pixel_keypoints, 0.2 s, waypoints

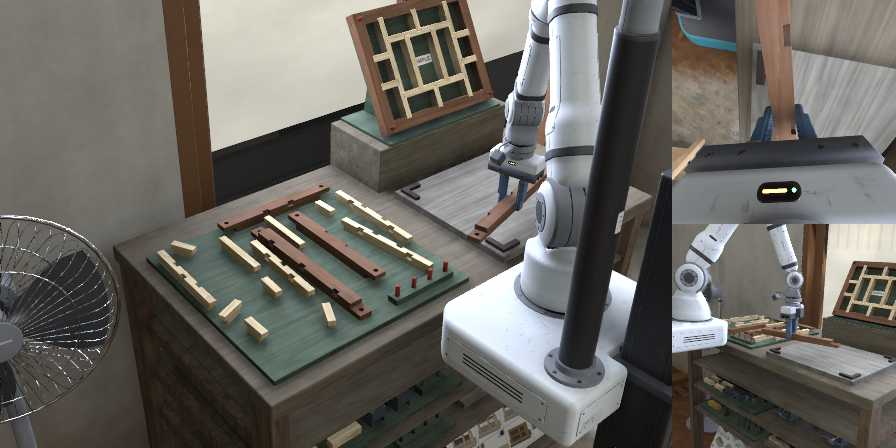R 386 -49 1735, -1 84 54, -80 -33 50, 30. Camera 996, 1 -84 -54

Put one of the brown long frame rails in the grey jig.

R713389527707462530700457522
